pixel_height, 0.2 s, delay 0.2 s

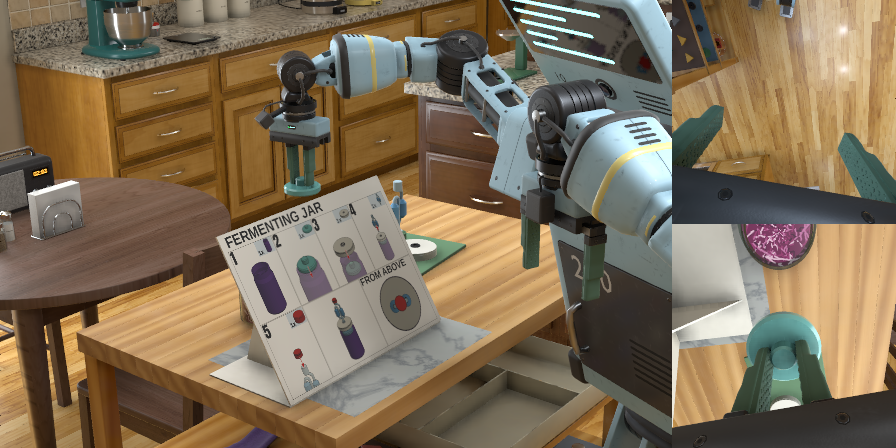R -85 631 2064, 1 100 0, -83 0 56, 23. L 264 532 1300, 0 100 0, 45 0 -89, 110. Base. Camera 886, -1 33 94, 100 3 0

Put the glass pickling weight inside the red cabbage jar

R268188254500528501477 L559273354500500500500 B500500500
